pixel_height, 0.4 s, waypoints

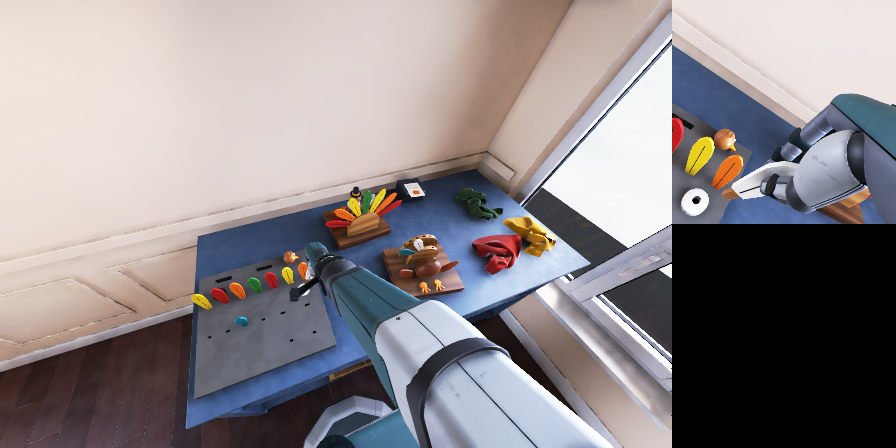R -66 568 312, -17 98 10, -24 -14 96, 2, tips 16 37 124, 21 53 126, 4 55 125. Base. Head 70 50. Camera 855, 0 77 64, 100 0 0

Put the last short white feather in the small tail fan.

R312267287500500500498t502511496i499492497m500497498 B628501506
